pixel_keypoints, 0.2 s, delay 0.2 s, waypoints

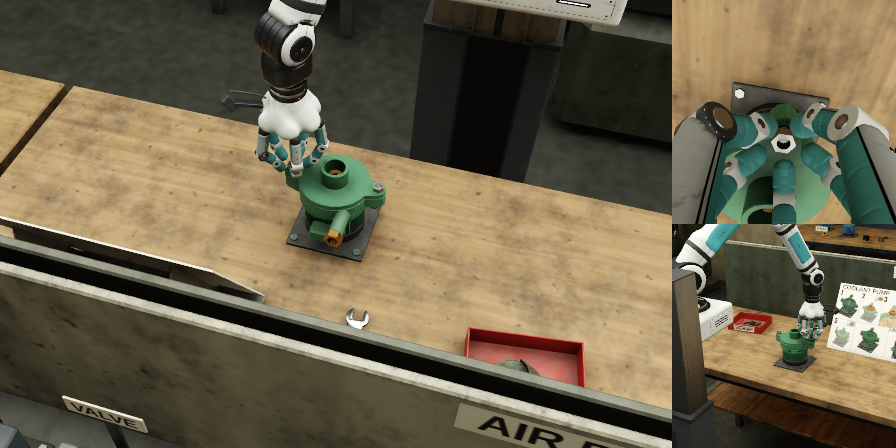R -74 -110 1331, 0 65 76, 87 -38 32, 27, tips 0 -22 146, 21 -7 147, 13 18 147, -13 18 147, -21 -7 147. Base. Camera 1090, 1 -65 -76

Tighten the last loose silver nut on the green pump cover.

R453326503446412504467398503i500500500m500500500r500500500l499499500 B500500500
